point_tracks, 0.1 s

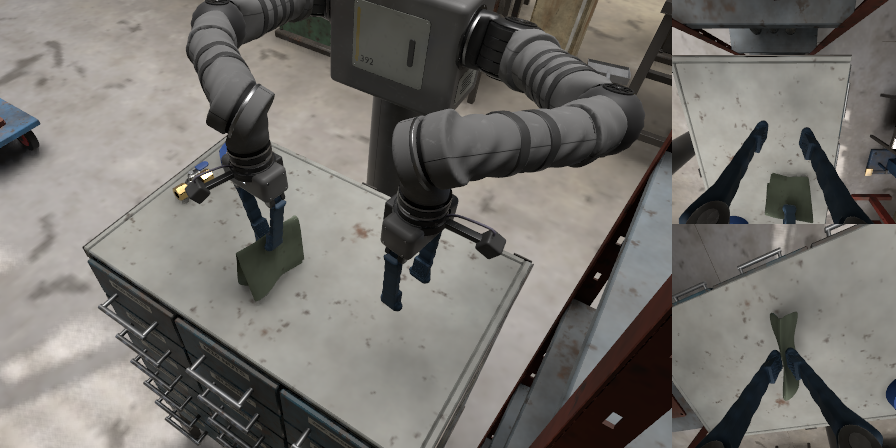R -113 23 881, 6 72 70, -73 -44 52, 7. L 102 87 757, -2 66 75, -69 54 -49, 50. Camera 778, 1 -66 -75
0: (255.8, 181.9, 0.797)
1: (273.1, 240.7, 0.874)
2: (262.5, 233.4, 0.888)
10: (416.5, 229.3, 0.667)
11: (390.0, 298.4, 0.740)
12: (420.4, 269.6, 0.774)

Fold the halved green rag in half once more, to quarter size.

0: (235.0, 172.4, 0.830)
1: (260.7, 233.6, 0.893)
2: (250.8, 228.4, 0.910)
10: (416.9, 229.3, 0.667)
11: (390.4, 298.4, 0.740)
12: (420.7, 269.6, 0.774)
